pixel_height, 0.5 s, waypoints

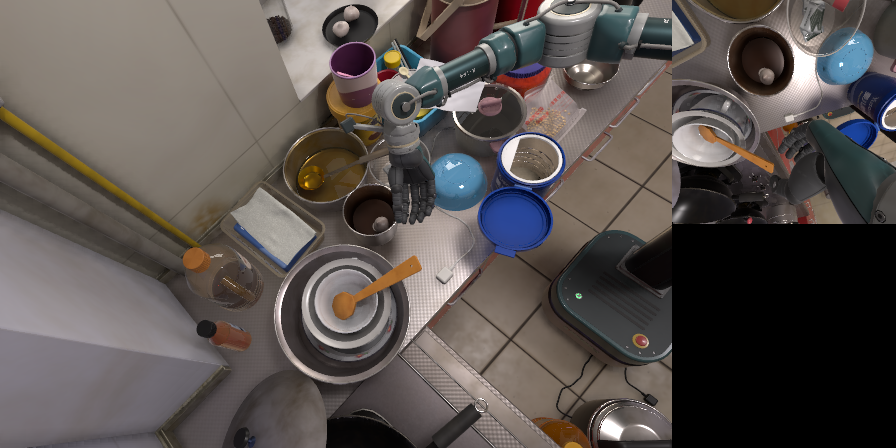R -7 755 331, -10 35 -93, 30 91 30, 34, tips 15 23 124, 21 71 125, 4 71 125, -13 72 122, -27 73 110. Camera 1017, -17 90 39, 98 18 0

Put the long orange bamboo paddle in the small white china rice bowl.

R402201307500500501499t500500500i500500500m499500500r500500500l500500500
